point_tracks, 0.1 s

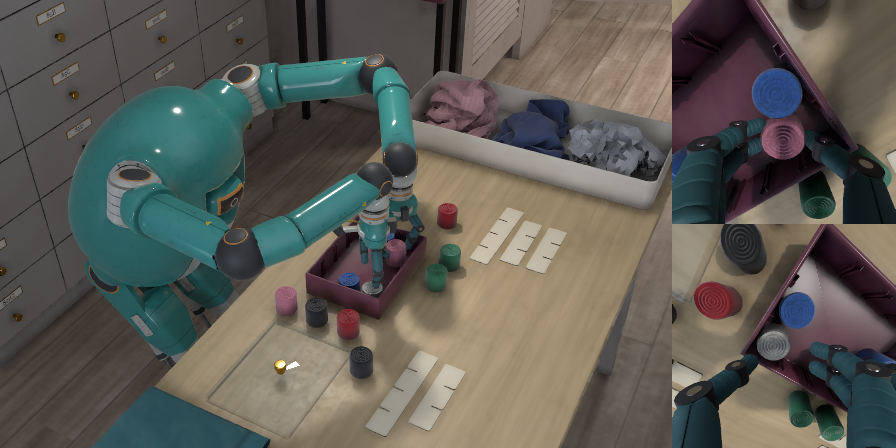R 78 95 1772, 2 76 65, -14 -64 75, 56, tips 0 -37 146, 12 36 147, -12 36 147. L 135 50 1897, 1 79 62, 94 -22 26, 39, tips 0 29 145, 12 -27 147, -12 -28 146. Base. Camera 1262, -2 -79 -62
0: (372.6, 225.0, 1.694)
1: (375.2, 280.8, 1.744)
2: (369.1, 256.1, 1.801)
3: (0.000, -0.037, 0.146)
4: (0.012, 0.036, 0.147)
5: (-0.012, 0.036, 0.147)
10: (397.2, 202.6, 1.823)
11: (407.3, 242.5, 1.904)
12: (383.0, 248.4, 1.889)
13: (0.000, 0.029, 0.145)
14: (0.012, -0.027, 0.147)
15: (-0.012, -0.028, 0.146)
base: (0.000, 0.000, 0.000)

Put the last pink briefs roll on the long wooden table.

0: (372.3, 225.3, 1.693)
1: (375.1, 281.1, 1.743)
2: (369.0, 256.1, 1.801)
4: (0.012, 0.037, 0.147)
10: (397.3, 196.9, 1.813)
11: (404.4, 238.0, 1.893)
12: (386.2, 242.4, 1.881)
13: (0.000, 0.017, 0.142)
14: (0.012, -0.017, 0.145)
15: (-0.012, -0.019, 0.145)
